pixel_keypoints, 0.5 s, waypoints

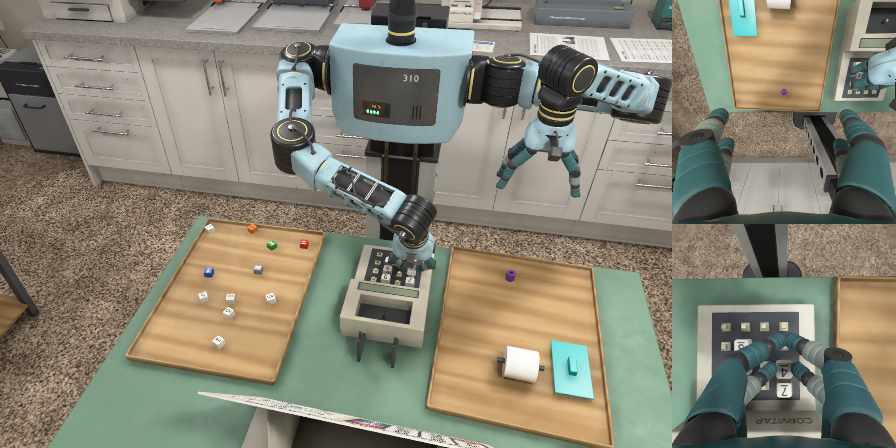R 172 79 1181, 13 41 90, 97 13 -19, 0, tips 19 -3 130, 19 7 131, -19 15 130, -19 -15 130. L 381 -81 998, 4 75 66, -97 -13 20, 112, tips 19 66 131, 19 -66 131, -19 -66 131, -19 66 131. Base. Camera 909, -4 -75 -66

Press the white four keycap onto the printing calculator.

R575523504569552504581554503t500509495i500485492m500485494r500515494 L714352500 B500500500
